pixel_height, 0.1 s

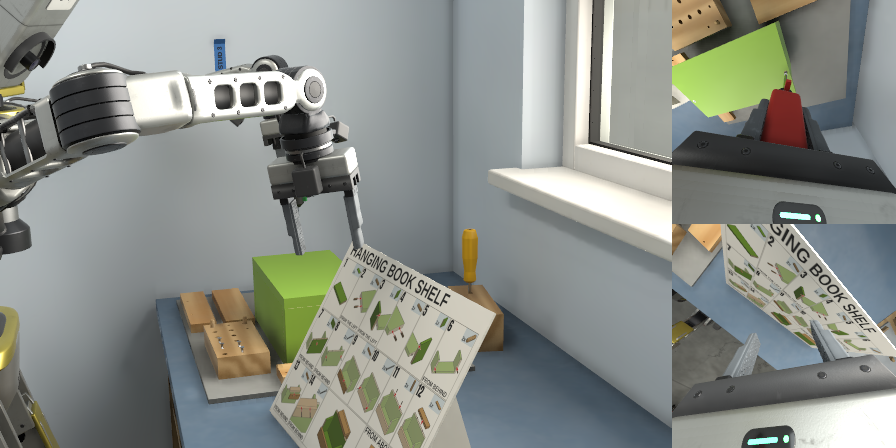R -19 305 1251, 17 98 5, 95 -15 -26, 72. L -95 317 1856, 17 98 -3, 27 -2 96, 42. Base. Camera 613, -1 22 98, 100 3 0

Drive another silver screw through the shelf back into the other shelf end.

R328241307500500500500 L291183280498501504490 B500500500
